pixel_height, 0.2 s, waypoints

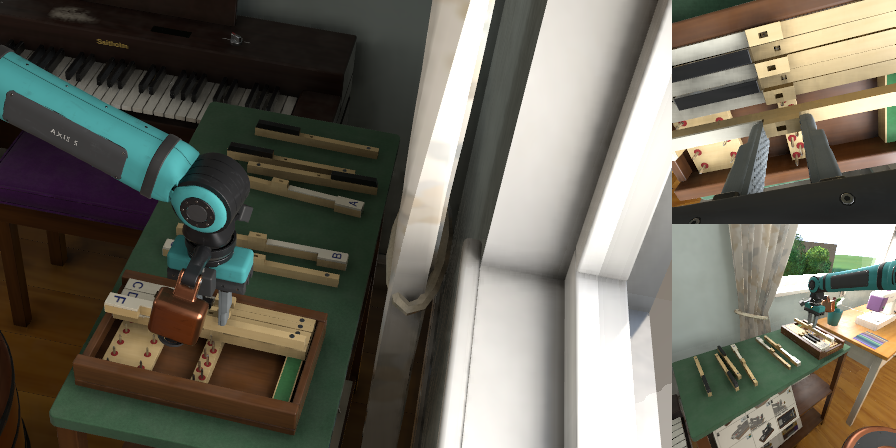R -91 1031 995, 0 100 0, 98 0 -21, 29. Camera 1137, 6 65 76, 100 -9 0

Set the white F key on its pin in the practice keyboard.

R209313104500500500487
